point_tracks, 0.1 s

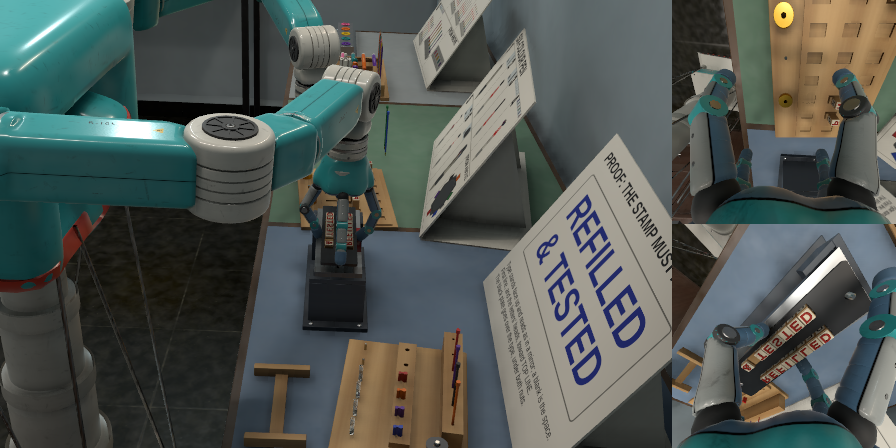R 6 11 1164, -6 87 49, 100 6 3, 46, tips 0 -30 123, 96 0 108, 0 29 123, -96 0 108. L -45 -101 1395, -4 87 49, 65 -35 67, 126, tips 0 70 124, 70 0 124, 0 -69 124, -70 0 124. Base. Camera 678, 5 -87 -49
0: (344.3, 156.2, 1.105)
1: (316.4, 229.6, 1.163)
2: (361.2, 232.0, 1.165)
3: (0.000, -0.030, 0.123)
4: (0.096, 0.000, 0.108)
5: (0.000, 0.029, 0.123)
6: (-0.096, 0.000, 0.108)
10: (311.4, 100.7, 1.337)
11: (336.3, 153.3, 1.445)
12: (280.3, 178.1, 1.346)
13: (0.000, 0.070, 0.124)
14: (0.070, 0.000, 0.124)
15: (0.000, -0.069, 0.124)
16: (-0.070, 0.000, 0.124)
base: (0.000, 0.000, 0.000)

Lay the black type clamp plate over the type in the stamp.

0: (344.6, 156.2, 1.105)
1: (316.2, 229.5, 1.163)
2: (361.9, 232.1, 1.165)
3: (0.000, -0.032, 0.123)
4: (0.097, 0.000, 0.108)
5: (0.000, 0.030, 0.123)
6: (-0.097, 0.000, 0.109)
10: (311.2, 102.8, 1.339)
11: (332.5, 156.8, 1.440)
12: (284.3, 178.3, 1.355)
13: (0.000, 0.059, 0.123)
14: (0.058, 0.000, 0.123)
15: (0.000, -0.059, 0.123)
16: (-0.059, 0.000, 0.123)
